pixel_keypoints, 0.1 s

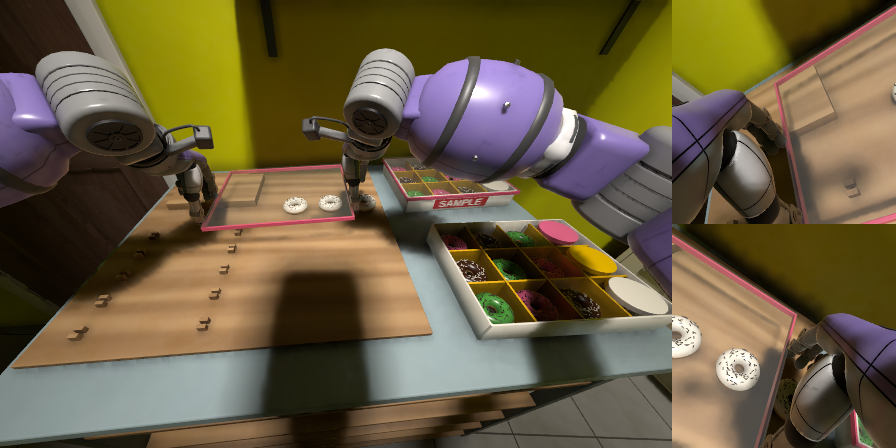R 33 -67 465, 0 76 65, -2 -65 76, 92, tips 12 -3 124, 22 105 124, 4 102 125, -13 102 122. L -245 -36 428, -1 76 65, 25 63 -73, 60, tips 7 -11 124, 20 -86 125, 6 -85 125, -10 -41 64. Base. Camera 323, 0 -76 -65

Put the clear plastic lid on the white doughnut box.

R522364484521479480516432493t512499500i505498501m500500500r500500500 L353379489377490496383456488t507501500i504502500m500501500r500500500
